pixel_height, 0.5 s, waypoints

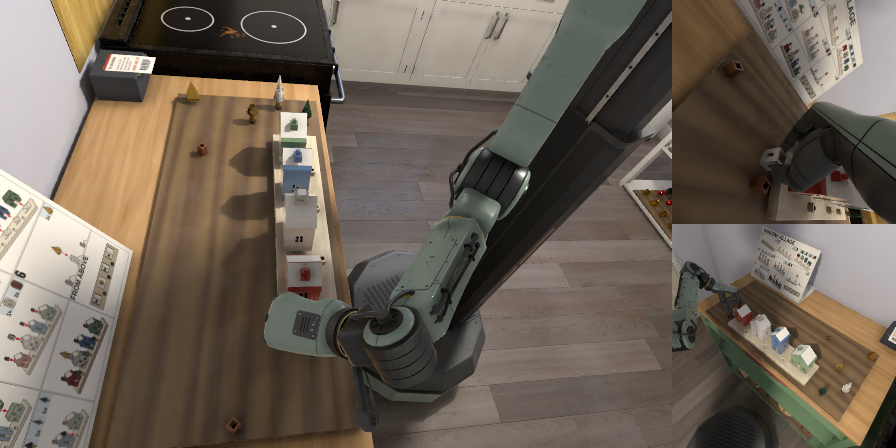R 30 641 267, 7 90 42, -98 0 18, 10, tips 19 36 148, 21 76 150, 8 52 81, -13 49 73. Base. Camera 695, 12 78 61, 99 -15 0

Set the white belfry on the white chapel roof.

R297326070499500500490t501507499i501495498m500501495r500502495
